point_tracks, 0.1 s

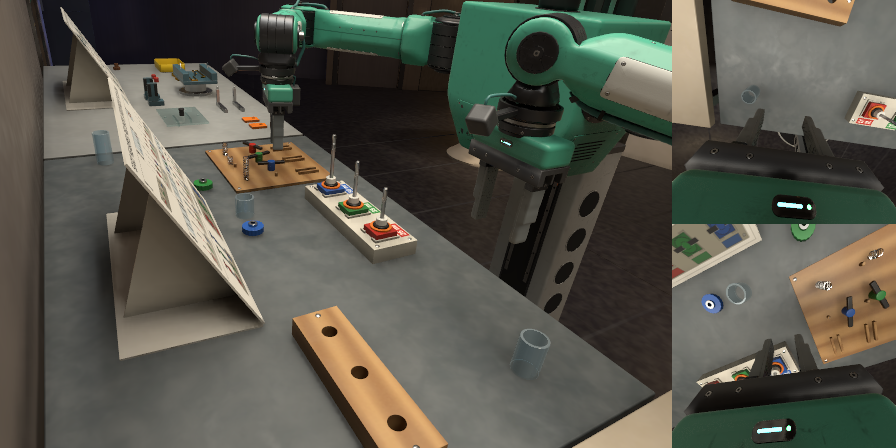R -125 -176 992, -7 88 47, -23 -48 85, 32. L 208 -4 603, -8 87 48, -47 -45 76, 57. Base. Camera 453, 7 -88 -48
0: (276.1, 81.1, 0.935)
1: (277.2, 143.4, 0.970)
2: (274.2, 135.4, 1.014)
10: (523.0, 128.7, 0.546)
11: (476.9, 206.8, 0.632)
12: (521.1, 233.9, 0.574)
base: (0.000, 0.000, 0.000)

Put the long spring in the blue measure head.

0: (258.2, 83.4, 0.975)
1: (259.6, 143.1, 1.010)
2: (257.5, 135.3, 1.054)
10: (523.1, 128.8, 0.546)
11: (477.0, 206.9, 0.632)
12: (521.2, 234.0, 0.574)
